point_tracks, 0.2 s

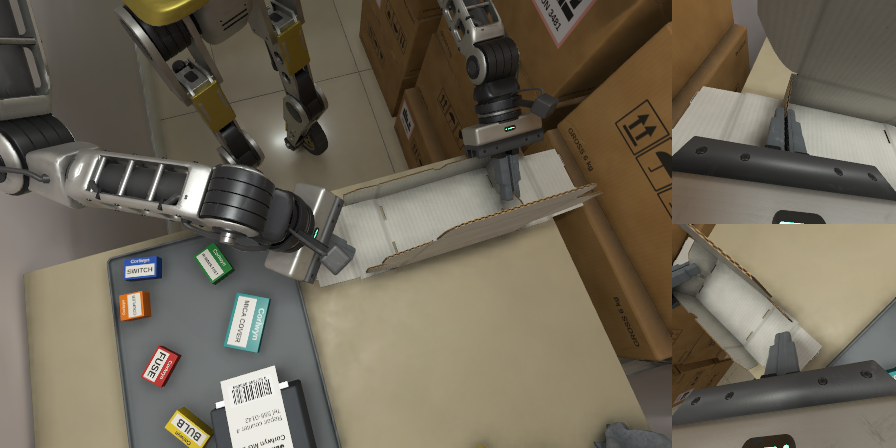R 13 39 546, 52 30 80, -35 93 -11, 0. L 291 -54 640, 25 93 26, -95 28 -9, 2. Base. Camera 642, 1 -27 -96
0: (292.2, 226.2, 0.450)
1: (346.2, 243.9, 0.547)
2: (341.3, 257.1, 0.545)
10: (498.9, 119.1, 0.608)
11: (502.7, 192.8, 0.639)
12: (515.0, 189.1, 0.641)
base: (0.000, 0.000, 0.000)

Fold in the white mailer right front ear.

0: (298.2, 215.9, 0.448)
1: (345.6, 239.8, 0.548)
2: (338.8, 252.0, 0.546)
10: (498.8, 119.4, 0.609)
11: (503.2, 192.8, 0.640)
12: (514.0, 189.5, 0.642)
